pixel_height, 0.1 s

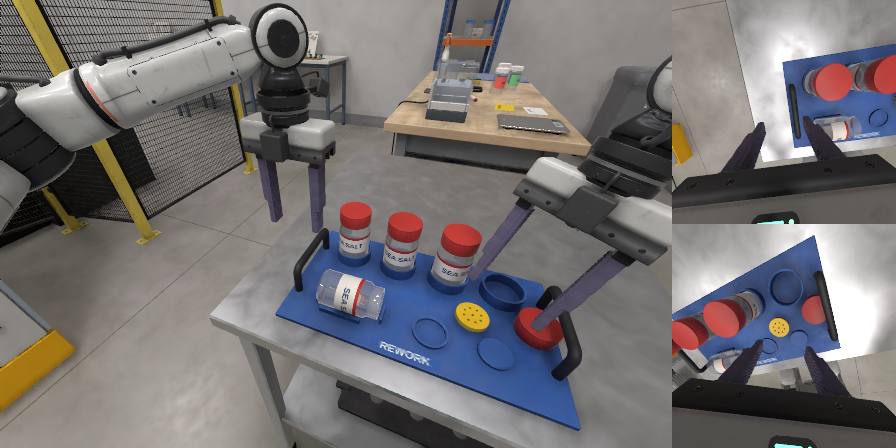R 229 287 232, -28 96 -5, 59 13 -79, 78. L -69 271 383, 0 100 -1, 93 0 -38, 70. Base. Camera 389, 0 59 80, 100 0 0

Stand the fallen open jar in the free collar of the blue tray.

R475292096494526514500 L295217118500500500500 B500500500
